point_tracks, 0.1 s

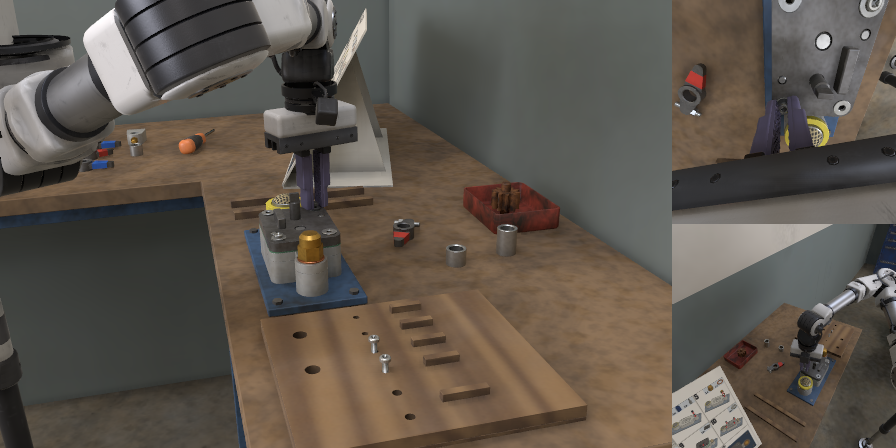R -29 -34 937, 3 93 36, -88 20 -44, 10. Base. Camera 383, -3 -93 -36
0: (309.2, 107.2, 0.894)
1: (323.2, 195.1, 0.944)
2: (303.1, 199.2, 0.931)
base: (0.000, 0.000, 0.000)

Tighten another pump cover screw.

0: (309.0, 107.1, 0.894)
1: (328.2, 194.0, 0.947)
2: (298.0, 200.2, 0.927)
